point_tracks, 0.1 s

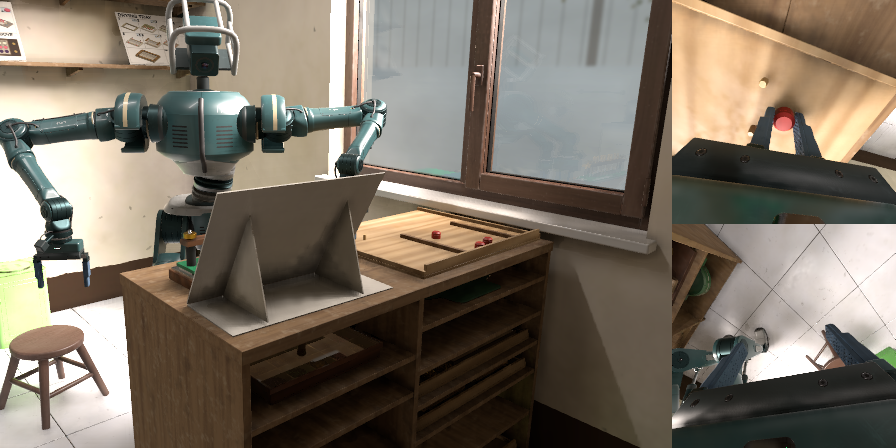R -758 164 1581, -2 97 25, -99 2 -14, 110. L 36 31 1676, -2 97 25, -74 -18 65, 27. Base. Camera 1244, 2 -97 -25
0: (58.7, 240.3, 1.552)
1: (87.6, 280.9, 1.591)
2: (38.3, 282.5, 1.572)
10: (348.2, 193.8, 1.647)
11: (341.3, 232.1, 1.692)
12: (353.3, 235.2, 1.661)
base: (0.000, 0.000, 0.000)

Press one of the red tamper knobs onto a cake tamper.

10: (348.2, 192.4, 1.646)
11: (344.7, 231.7, 1.682)
12: (349.9, 233.0, 1.669)
